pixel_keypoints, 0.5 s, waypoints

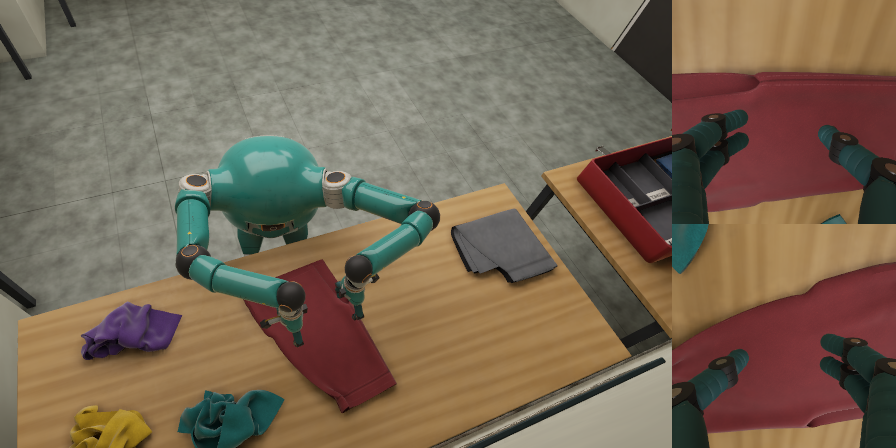R -130 306 1241, -9 55 83, -44 -77 46, 64, tips 0 -41 145, 12 40 146, -12 41 147. L 39 245 1300, -8 55 83, 44 77 -46, 63, tips 0 40 145, 12 -40 147, -12 -40 147. Base. Camera 2130, 8 -55 -83

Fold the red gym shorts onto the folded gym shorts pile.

R457648562462685560453652555t500500500i500500501m500499500 L512611557514651552501615553t500501500i500500500m500500500 B500500500
